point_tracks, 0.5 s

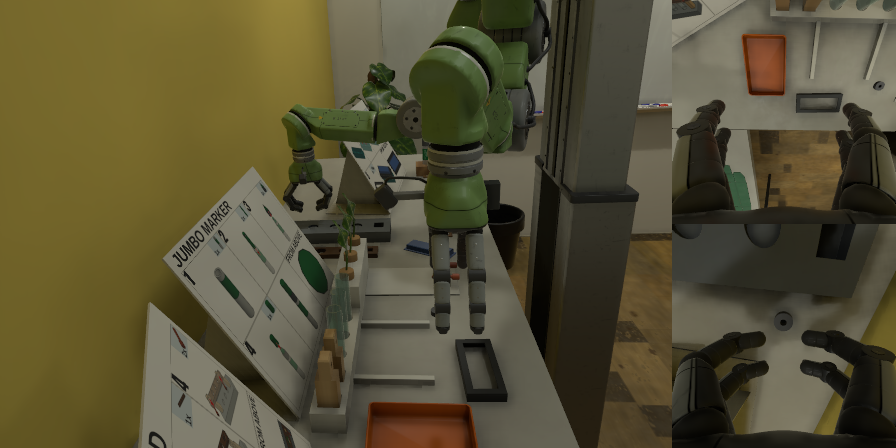R -74 -42 1400, 9 89 44, -100 8 3, 35, tips 18 -25 131, 18 25 131, -18 25 131, -18 -25 131. L 145 78 605, 8 92 38, 13 -39 91, 126, tips 18 74 147, 18 -74 147, -18 -74 147, -18 74 147. Base. Camera 526, -8 -92 -38
0: (304.2, 168.5, 1.347)
1: (318.6, 207.5, 1.399)
2: (299.5, 209.0, 1.401)
3: (0.018, -0.025, 0.131)
4: (0.018, 0.025, 0.131)
5: (-0.018, 0.025, 0.131)
6: (-0.018, -0.025, 0.131)
10: (453.6, 194.1, 0.560)
11: (448.1, 259.1, 0.672)
12: (458.8, 319.9, 0.539)
13: (0.018, 0.074, 0.147)
14: (0.018, -0.074, 0.147)
15: (-0.018, -0.074, 0.147)
16: (-0.018, 0.074, 0.147)
base: (0.000, 0.000, 0.000)

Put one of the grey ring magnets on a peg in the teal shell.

0: (305.2, 174.8, 1.354)
1: (319.4, 213.4, 1.406)
2: (300.4, 214.9, 1.408)
3: (0.018, -0.026, 0.131)
10: (453.9, 194.1, 0.560)
11: (448.3, 259.1, 0.672)
12: (459.1, 319.9, 0.539)
